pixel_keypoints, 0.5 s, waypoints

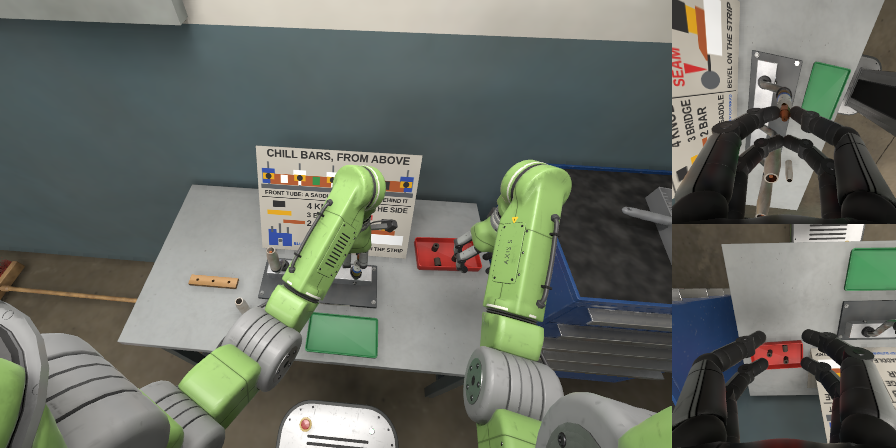R 319 87 702, 0 57 82, -100 -7 5, 39, tips 18 -27 146, 18 28 146, -18 28 147, -18 -27 146. L 40 80 756, 0 57 82, 8 82 -57, 9, tips 19 13 146, 18 -12 146, -18 -6 143, -18 6 143. Base. Head 5 55. Camera 1666, 0 -57 -82

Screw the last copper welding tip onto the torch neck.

R660512500652557500623554500t500501500i500500500m500500500r500500500 L517509505515554508514543502t500492497i497512495m500505498r500495498 B500500500 E500500
